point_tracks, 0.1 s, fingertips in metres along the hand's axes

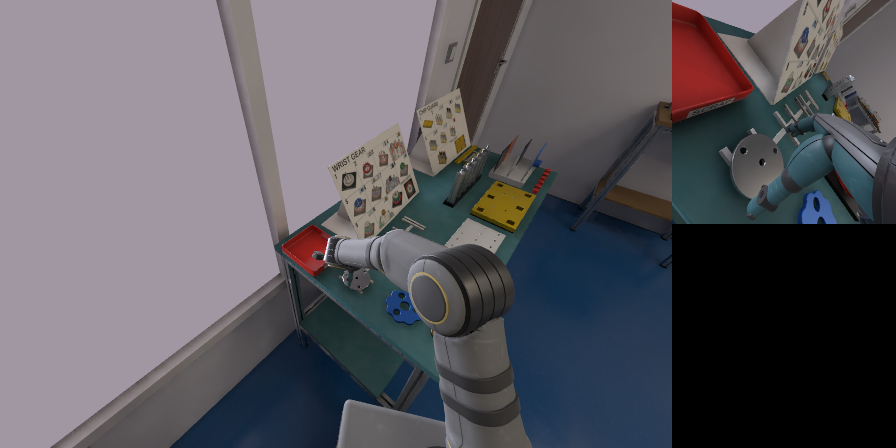R 66 138 783, 5 75 66, 55 -57 60, 81, tips 12 -15 102, 18 93 102, 4 98 104. Base. Camera 1483, 0 -73 -68
0: (358.0, 241.4, 0.703)
1: (348.6, 282.2, 0.752)
2: (365.9, 258.9, 0.813)
3 thumb: (0.012, -0.015, 0.102)
4 index: (0.018, 0.093, 0.102)
5 middle: (0.004, 0.098, 0.104)
base: (0.000, 0.000, 0.000)

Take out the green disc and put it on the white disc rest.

0: (369.6, 239.1, 0.696)
1: (359.9, 280.8, 0.744)
2: (375.7, 257.2, 0.806)
3 thumb: (0.012, -0.014, 0.101)
4 index: (0.019, 0.095, 0.101)
